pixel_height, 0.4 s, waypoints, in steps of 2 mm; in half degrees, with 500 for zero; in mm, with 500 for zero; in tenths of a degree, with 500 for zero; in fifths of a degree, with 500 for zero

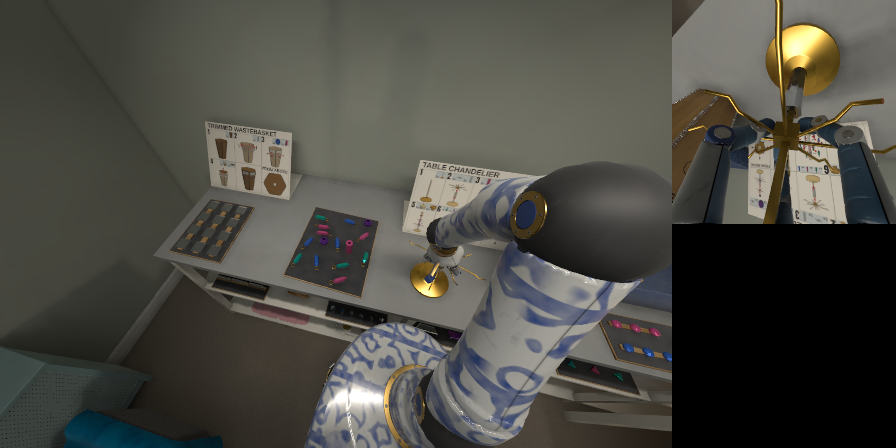R 347 635 349, 42 88 22, -38 -5 92, 27, tips 0 -20 145, 21 14 146, -18 6 145. Base. Head 20 52. Camera 1608, 0 79 61, 100 0 0

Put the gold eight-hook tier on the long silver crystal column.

R443261482500500500484t500501499i495494498m504502499 B500500500
